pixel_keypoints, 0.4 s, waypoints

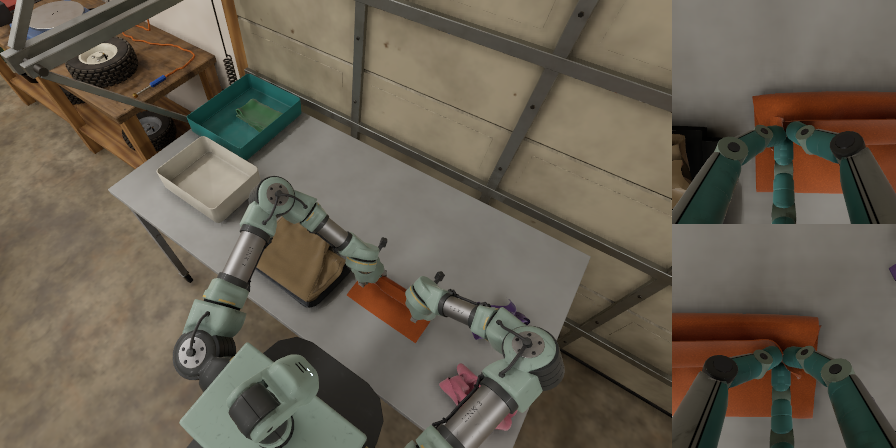R 260 257 1145, 17 35 92, 42 82 -39, 3, tips 0 -11 147, 6 3 147, -10 2 146. L 111 164 1207, 18 34 92, 98 2 -20, 0, tips 0 11 147, 4 -4 147, -6 -4 146. Base. Camera 1959, 0 -56 -83

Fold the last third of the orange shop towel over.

R584619503582625502584631505t500508496i487493492m510498495 L529565502535577503531577502t500491495i490508493m508505495 B500500500
